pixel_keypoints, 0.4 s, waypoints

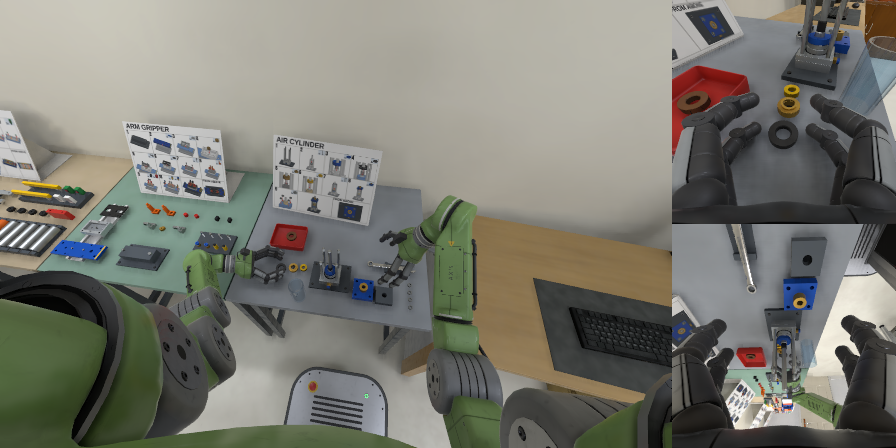R 151 108 718, -40 49 77, -14 80 -58, 119, tips 18 -68 146, 18 68 147, -18 68 147, -18 -68 147. L -199 144 872, 93 7 37, 17 80 -58, 52, tips 18 34 146, 18 -33 146, -18 -34 147, -18 34 146. Base. Camera 824, 0 -59 -81

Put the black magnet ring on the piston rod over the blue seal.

R577527500t500500500i500500500m500500501r500501501 L408559505444576501443545508t500500500i500500500m500500499r500501500 B500500500
